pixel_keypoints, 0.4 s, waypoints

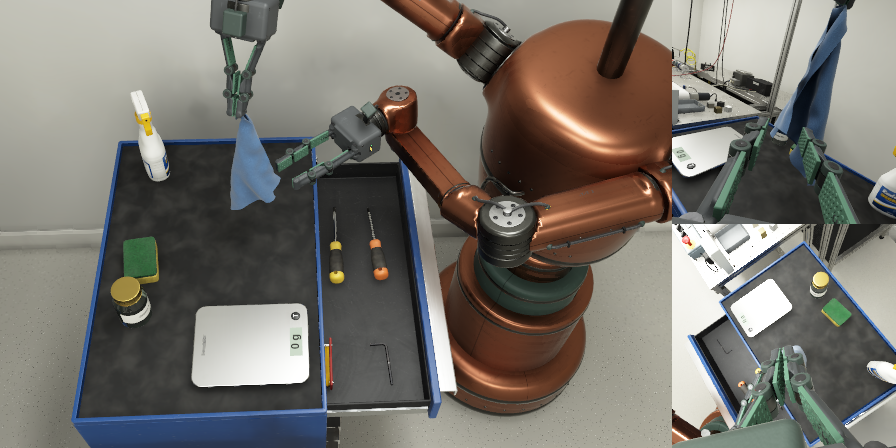R -166 -201 1204, -14 86 49, -95 -25 16, 2. L -80 -103 1380, -79 51 -35, -61 -65 45, 44. Camera 1369, 2 -59 -81

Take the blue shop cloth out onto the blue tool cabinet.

R407216500406323500396319500 L496384494438413494456444494
